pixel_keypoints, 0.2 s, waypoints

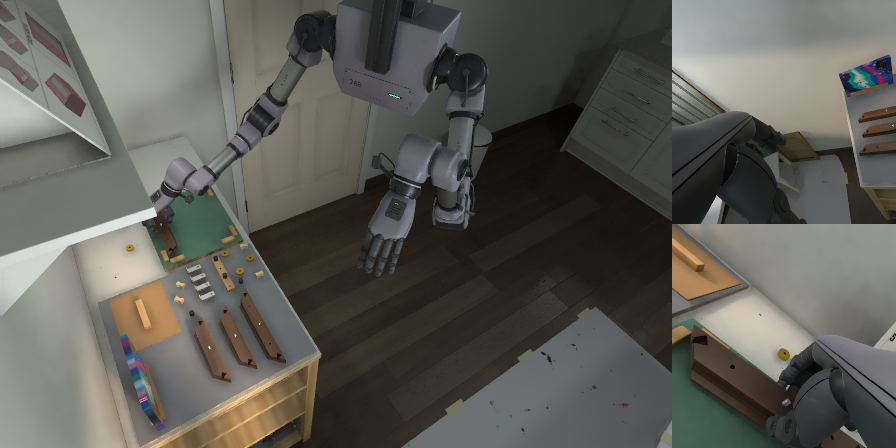R -593 8 1422, -12 66 74, -84 33 -44, 26, tips 15 26 124, 22 66 125, 5 66 125, -12 43 56, -28 40 51. L 89 51 924, -8 67 73, 46 -63 63, 96, tips 15 12 123, 26 -105 124, 5 -106 125, -16 -106 122, -40 -102 103. Base. Camera 1142, 8 -67 -73

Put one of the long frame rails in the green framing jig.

R319465503330501499321505504t504537485i498480493m500481492r500500500l500500501 L548476500 B500500500
